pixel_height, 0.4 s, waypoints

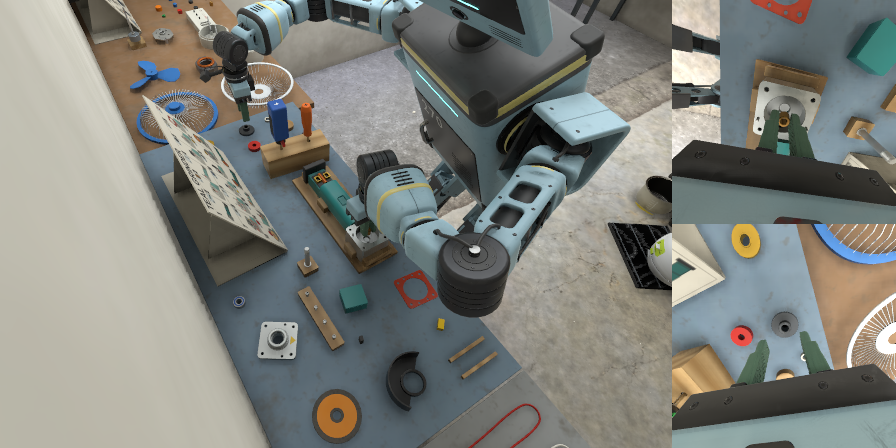R -264 784 998, 0 100 0, -39 0 92, 44. L 101 781 560, 1 100 0, -85 0 -53, 15. Base. Camera 861, 2 81 59, 100 -3 0

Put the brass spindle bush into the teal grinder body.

R243111077500500500510 L367229076500500500485
